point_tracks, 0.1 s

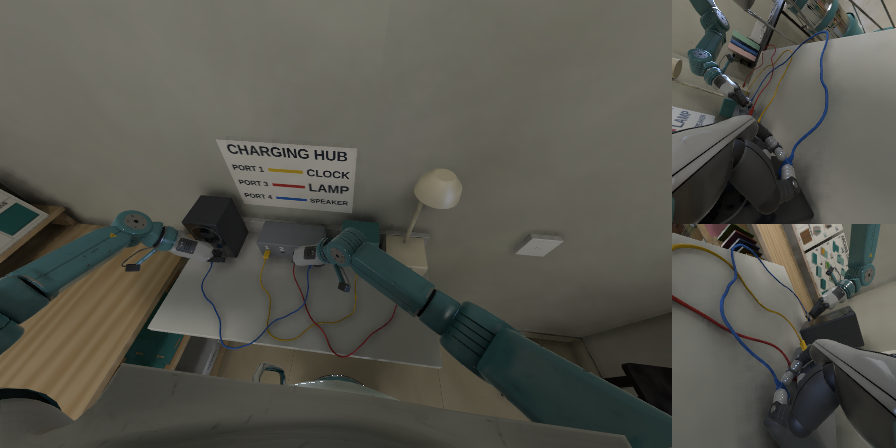R -76 116 680, 2 30 95, -100 -8 5, 2, tips 18 34 106, 18 58 108, 7 45 63. L -371 106 689, 3 32 95, -98 -16 8, 2, tips 18 -34 107, 18 -58 108, 7 -45 62. Base. Camera 631, 0 -63 -77
0: (303.8, 254.6, 0.566)
1: (313.5, 261.7, 0.680)
2: (306.2, 261.0, 0.681)
3: (0.018, 0.034, 0.106)
4: (0.018, 0.058, 0.108)
5: (0.007, 0.045, 0.063)
10: (189.4, 249.0, 0.575)
11: (211.0, 256.7, 0.690)
12: (217.8, 258.0, 0.688)
13: (0.018, -0.034, 0.107)
14: (0.018, -0.058, 0.108)
15: (0.007, -0.045, 0.062)
base: (0.000, 0.000, 0.000)

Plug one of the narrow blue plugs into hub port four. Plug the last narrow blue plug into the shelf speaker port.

0: (303.1, 253.6, 0.568)
1: (312.8, 260.8, 0.682)
2: (306.2, 260.2, 0.683)
3: (0.017, 0.040, 0.103)
4: (0.019, 0.052, 0.104)
10: (190.0, 247.9, 0.578)
11: (212.0, 255.7, 0.692)
12: (218.0, 256.9, 0.690)
13: (0.019, -0.041, 0.104)
14: (0.019, -0.051, 0.104)
